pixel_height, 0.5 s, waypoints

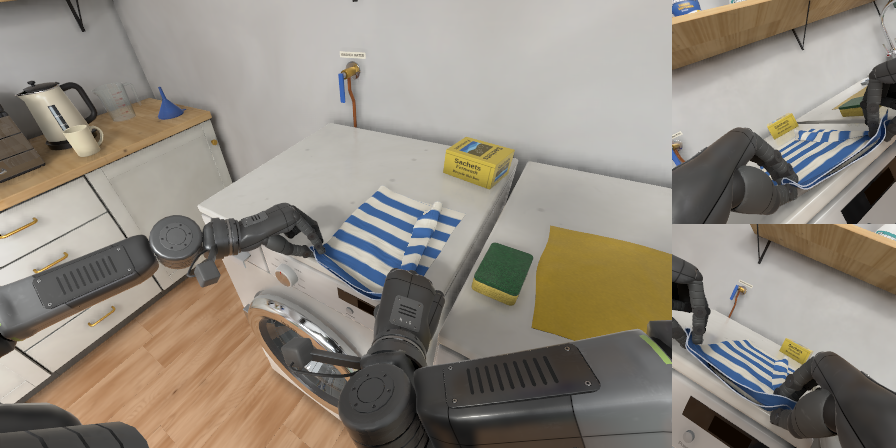R 52 406 309, 5 78 62, 38 -59 71, 0, tips 15 38 126, 25 50 125, 6 51 127, -10 40 66, -22 39 60. L -73 390 414, 60 78 14, -66 59 -46, 0, tips 15 -39 126, 23 -50 125, 8 -49 127, -10 -43 56, -22 -42 51. Head 36 32. Camera 425, -6 63 77, 100 9 0

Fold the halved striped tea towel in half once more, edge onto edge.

R395284040500500500500t502523491i496490496m499490495r500500497l501500497 L315243042t502477491i499508496m497511493r500500500l500500500 E500500
